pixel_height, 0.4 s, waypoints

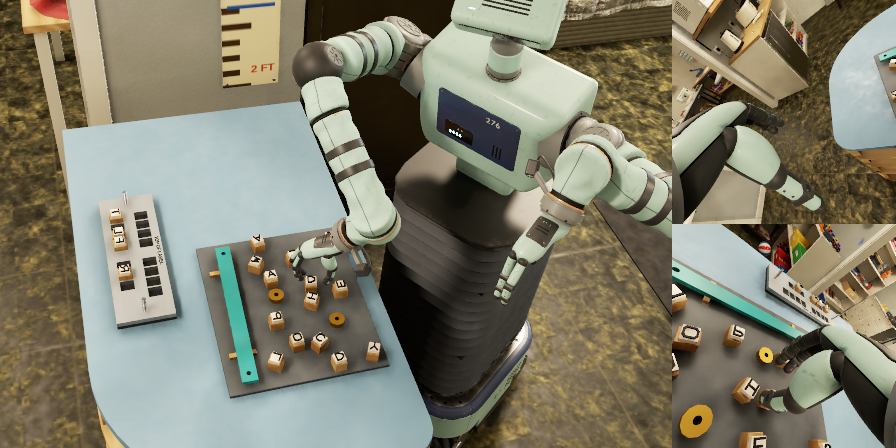R 50 1213 1024, 0 100 0, -97 0 24, 34, tips 12 16 105, 18 63 106, 3 63 105. L 353 973 841, 0 100 0, 63 0 78, 81, tips 13 10 103, 18 -89 104, 3 -90 105. Base. Camera 1308, 5 72 69, 100 -8 0

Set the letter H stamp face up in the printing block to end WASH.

R311297034501499501501t500500500i500500500m500500500 L516276336500500500500 B500500500
